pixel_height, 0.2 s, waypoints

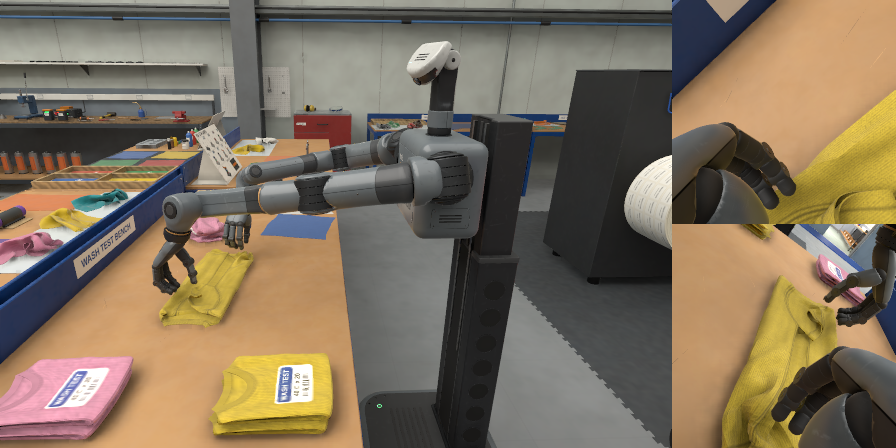R -314 548 1296, 0 100 -1, -25 -1 -97, 36, tips 17 21 124, 26 73 125, 6 73 124, -15 73 121. L -412 542 1000, 36 93 -1, 93 -36 -4, 39, tips 16 -19 124, 26 -75 125, 6 -75 125, -15 -75 121. Base. Camera 606, 0 35 94, 100 -1 0

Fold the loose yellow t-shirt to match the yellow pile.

R242237074500500500503t500499500i500501500m500501500r500501500 L181276082501507507501t500500500i500500500m500499500r500501500 B500500500
